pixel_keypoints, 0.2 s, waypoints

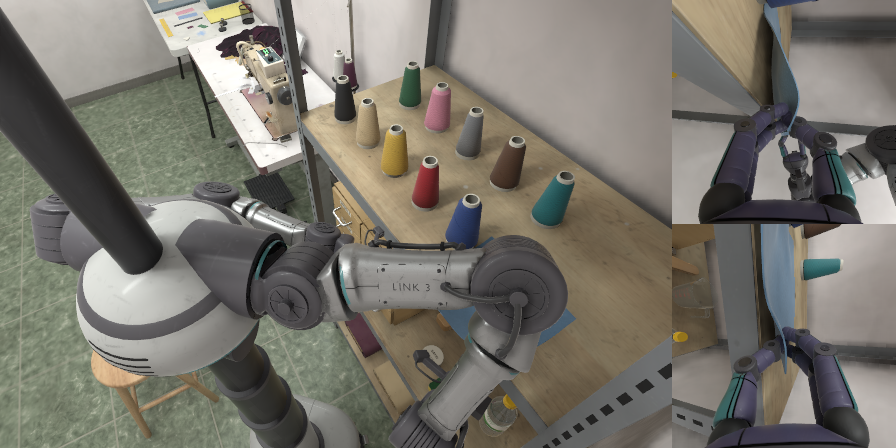R 216 185 584, 66 -41 63, 14 -76 -64, 0, tips 0 -2 97, 8 3 97, -8 0 97. L 138 80 676, 95 26 -16, 2 -56 -83, 0, tips 0 3 97, 8 -2 97, -8 0 96. Camera 613, -8 -64 -77

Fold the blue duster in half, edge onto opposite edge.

R607767485644686486649675486t500532467i500473479m500473478 L511534485581557491578568489t500481488i500515491m500512492
